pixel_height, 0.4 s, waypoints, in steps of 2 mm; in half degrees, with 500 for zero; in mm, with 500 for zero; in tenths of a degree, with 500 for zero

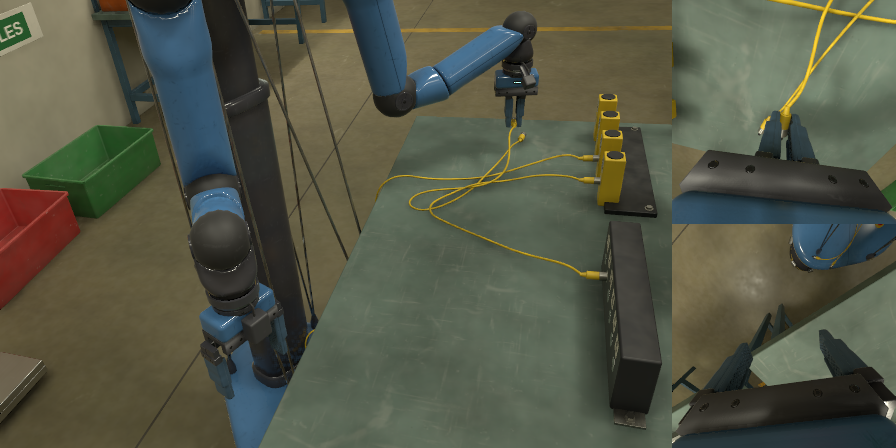R -188 641 613, 0 100 0, 66 0 75, 94. L 367 651 1362, 0 100 1, -99 0 14, 14. Base. Camera 1530, -6 55 83, 99 10 0

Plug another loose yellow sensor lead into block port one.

R251364445 L520144440499550501487 B500500500
